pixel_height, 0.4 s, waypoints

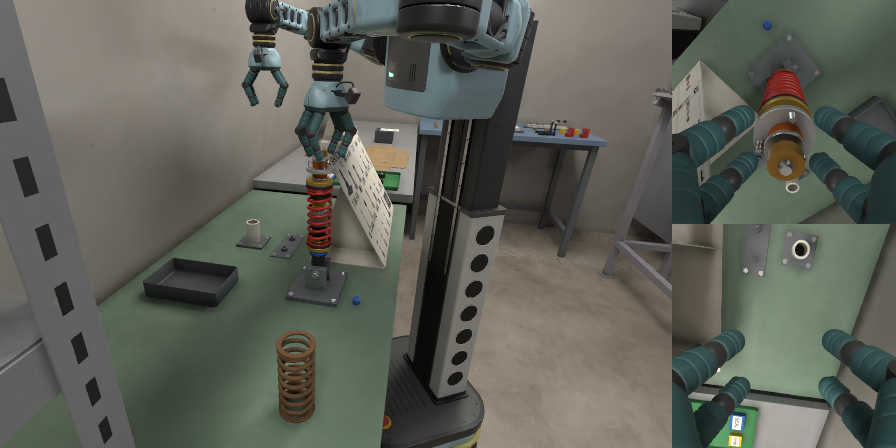R -189 112 1086, 0 100 0, -100 0 2, 50, tips 19 -33 131, 19 33 131, -19 33 131, -19 -33 131. L -16 171 760, 0 100 -1, -81 -1 -59, 38, tips 18 27 131, 19 -27 131, -19 -27 131, -19 27 131. Base. Camera 511, 1 40 92, 100 -3 0

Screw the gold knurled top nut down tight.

R265100399500500500501t500500499i500500500m500500500r500500500 L329148340501408500496t500498500i500503500m500503500r500497500 B500500500
